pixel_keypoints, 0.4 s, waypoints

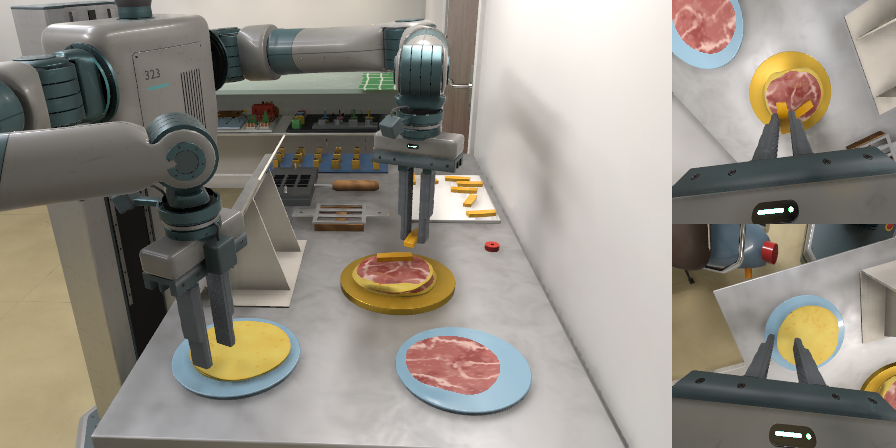R -154 154 712, 4 90 44, 46 -41 79, 36. L 128 14 920, 2 91 41, -89 -17 42, 18. Camera 478, -2 -91 -41

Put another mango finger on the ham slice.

R364558500 L579444490567545489586551491
